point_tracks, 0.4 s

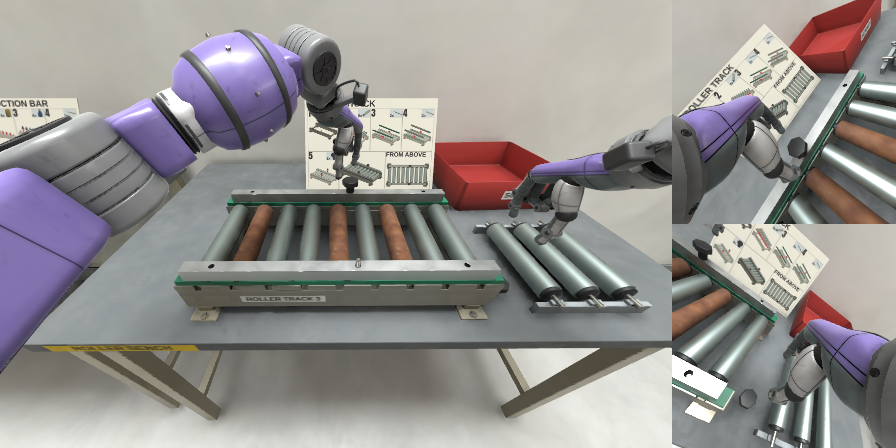R 324 -2 379, 0 78 63, -1 -63 78, 35, tips 15 12 124, 14 81 125, 6 44 74, -10 40 66. L 25 -130 502, 0 78 62, -48 55 -69, 40, tips 15 -9 125, 15 -83 125, 6 -44 74, -10 -40 66. Base. Head 0 39. Camera 1200, 0 -78 -63
0: (574.0, 152.9, 0.304)
1: (538.2, 232.7, 0.358)
2: (516.1, 212.2, 0.401)
3: (0.015, 0.012, 0.124)
4: (0.014, 0.081, 0.125)
5: (0.006, 0.044, 0.074)
6: (-0.010, 0.040, 0.066)
10: (348.3, 105.7, 0.427)
11: (340.1, 170.1, 0.482)
12: (351.9, 160.2, 0.523)
13: (0.015, -0.009, 0.125)
14: (0.015, -0.083, 0.125)
15: (0.006, -0.044, 0.074)
16: (-0.010, -0.040, 0.066)
base: (0.000, 0.000, 0.000)
head: (0.001, 0.678)

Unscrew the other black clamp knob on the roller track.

0: (574.1, 152.9, 0.304)
1: (538.2, 232.7, 0.358)
2: (516.2, 212.3, 0.401)
4: (0.014, 0.082, 0.125)
5: (0.006, 0.043, 0.074)
6: (-0.010, 0.041, 0.066)
10: (351.6, 111.8, 0.439)
11: (343.6, 173.7, 0.495)
12: (354.2, 164.3, 0.533)
13: (0.015, -0.011, 0.125)
14: (0.015, -0.082, 0.125)
15: (0.006, -0.043, 0.074)
16: (-0.010, -0.040, 0.067)
